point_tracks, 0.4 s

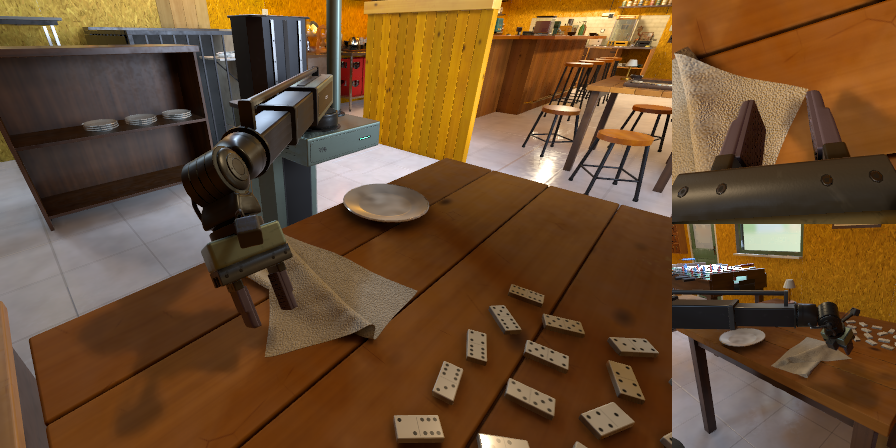R -87 110 424, 38 93 -2, -79 31 -54, 40. Camera 359, 1 -86 -50
0: (233.8, 221.8, 0.427)
1: (287.9, 297.7, 0.440)
2: (246.3, 318.3, 0.408)

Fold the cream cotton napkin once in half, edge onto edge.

0: (237.2, 226.2, 0.421)
1: (289.8, 302.6, 0.442)
2: (248.6, 323.6, 0.410)
